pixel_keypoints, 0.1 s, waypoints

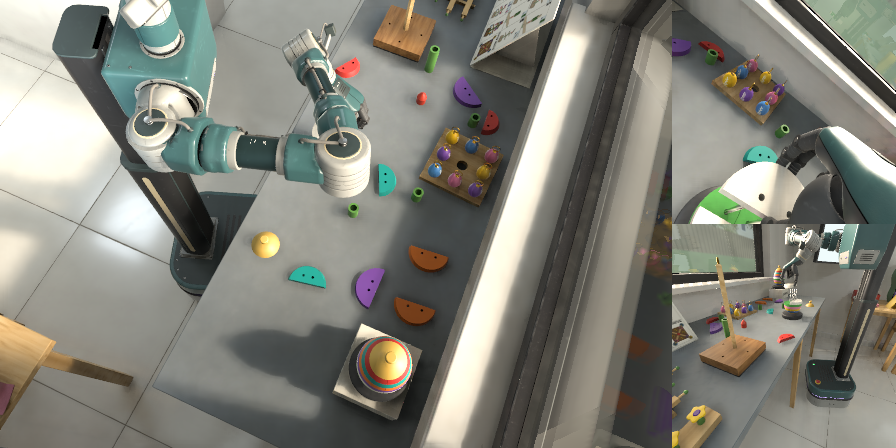R 23 -263 1258, -4 37 93, 91 39 -11, 50, tips 14 14 124, 24 79 125, 6 79 125, -10 43 56, -22 42 51. Base. Camera 2061, 4 -38 -93

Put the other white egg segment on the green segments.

R510294502497333501517346502t501510499i500495500m500493499r500499500l501500500 B500500500
